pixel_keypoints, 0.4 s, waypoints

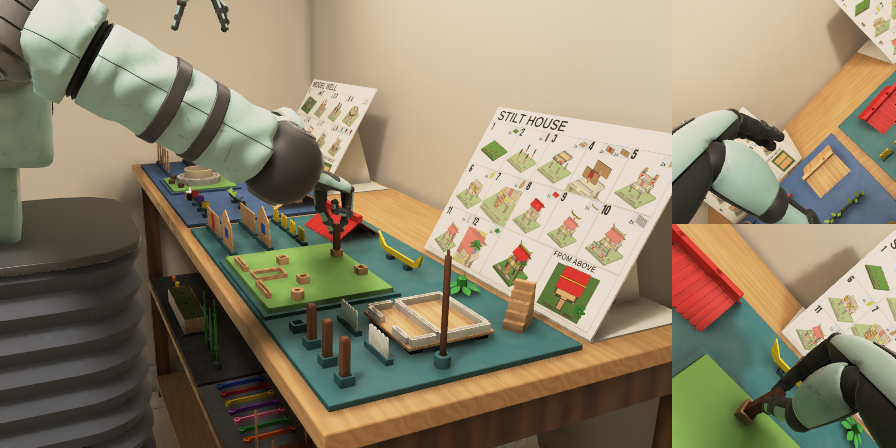R 0 6 1093, 6 94 33, 89 -20 40, 0, tips 14 33 104, 13 49 105, 6 38 53. L -270 -395 1264, -1 96 28, -91 11 -40, 81, tips 13 10 103, 18 -89 104, 3 -90 105. Base. Camera 388, 0 -96 -28

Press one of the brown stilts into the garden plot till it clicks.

R495407502493511501505507502t504533480i508466477m500500500 L361123500 B500500500
